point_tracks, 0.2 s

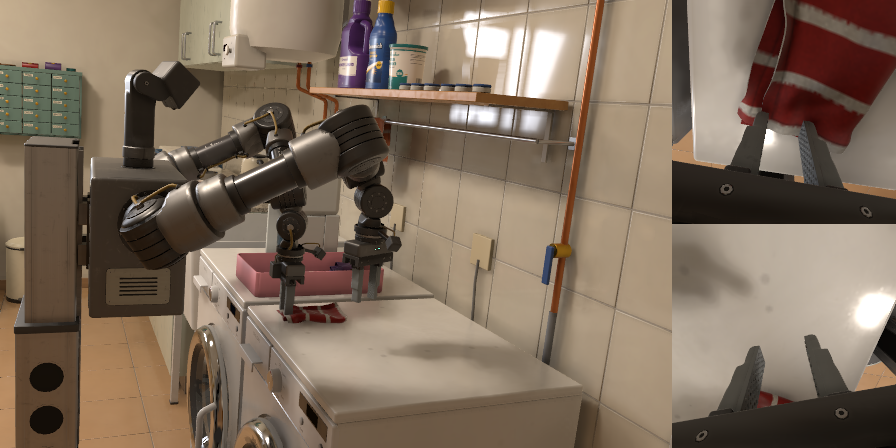R 62 152 1419, -8 98 19, -70 8 -71, 40. L -123 204 1616, -9 98 18, 35 20 -92, 31. Base. Camera 1375, 8 -98 -18
0: (368.6, 239.4, 1.397)
1: (372.7, 291.5, 1.441)
2: (354.1, 295.7, 1.398)
10: (288.8, 258.7, 1.595)
11: (288.0, 309.3, 1.593)
12: (282.3, 302.9, 1.640)
base: (0.000, 0.000, 0.000)

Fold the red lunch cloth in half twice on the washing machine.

10: (289.1, 257.0, 1.595)
11: (288.5, 308.0, 1.591)
12: (282.4, 301.1, 1.641)
